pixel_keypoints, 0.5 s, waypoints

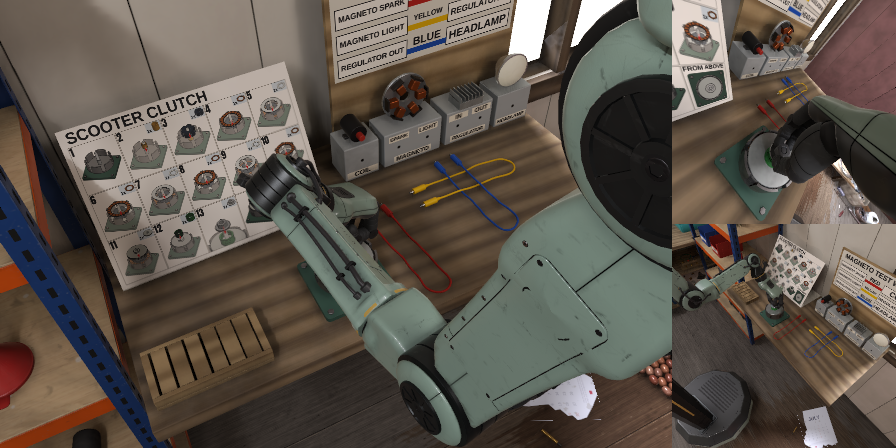R 12 33 1018, 6 69 73, 71 -54 46, 16, tips 20 37 147, 31 70 149, 8 75 148, -13 48 76. Camera 856, -6 -69 -72

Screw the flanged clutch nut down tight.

R503458506502539509510529502t501510498i499492498m500491499r500501496
